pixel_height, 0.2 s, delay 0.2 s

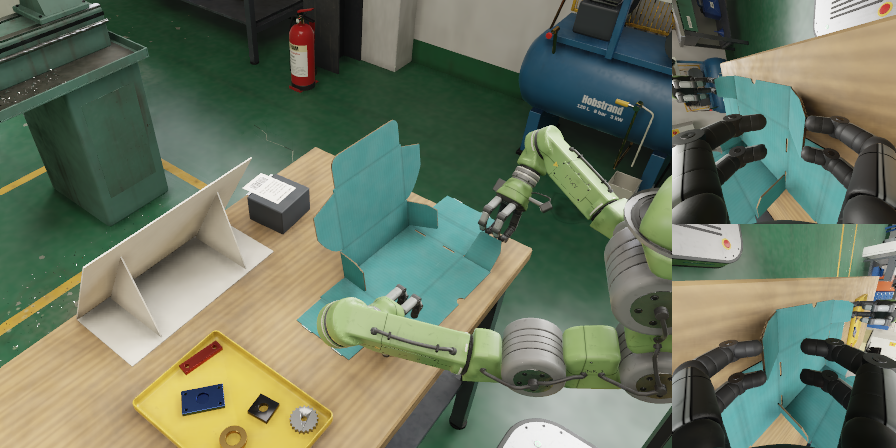R 367 960 1010, -50 67 -54, -45 -74 -50, 36, tips 18 -28 128, 18 24 129, -18 25 129, -18 -27 128. L 142 961 761, 49 67 55, -45 74 -50, 37, tips 18 28 128, 18 -25 130, -18 -26 130, -18 27 128. Base. Camera 1018, 0 67 74, 100 0 0

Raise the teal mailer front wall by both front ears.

R486245055504500495504t500500502i500503501m500503501r500499502 L413315056495500505504t500500502i500497500m500498501r500501502 B500500500
